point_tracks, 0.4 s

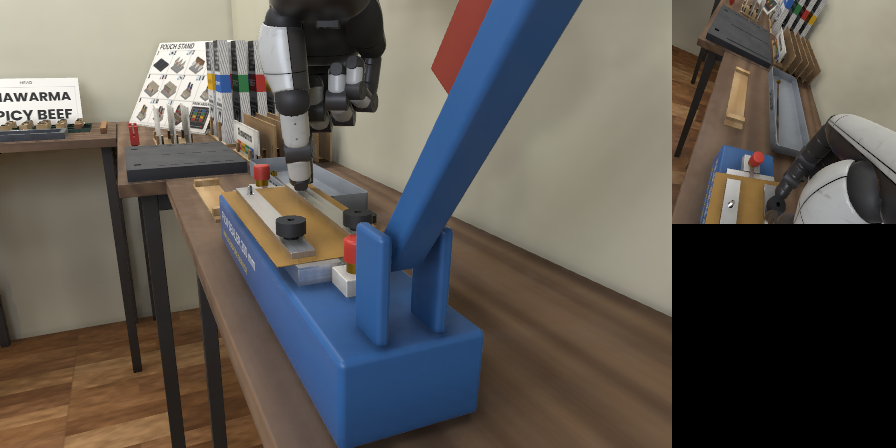R -34 -59 512, 0 95 30, 5 -30 95, 5, tips 22 48 176, 22 86 178, 10 64 90, -15 61 79, -31 59 72. Base. Camera 205, 0 -95 -31
0: (299.3, 38.3, 0.476)
1: (300.2, 166.9, 0.500)
2: (302.9, 162.1, 0.524)
3: (0.022, 0.048, 0.176)
4: (0.022, 0.086, 0.178)
5: (0.010, 0.064, 0.090)
6: (-0.015, 0.061, 0.079)
7: (-0.031, 0.059, 0.072)
base: (0.000, 0.000, 0.000)

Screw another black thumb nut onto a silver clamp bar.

0: (298.7, 38.6, 0.475)
1: (299.7, 166.8, 0.502)
2: (302.3, 163.0, 0.521)
3: (0.021, 0.057, 0.174)
4: (0.023, 0.076, 0.175)
5: (0.010, 0.064, 0.089)
6: (-0.015, 0.062, 0.079)
7: (-0.030, 0.059, 0.072)
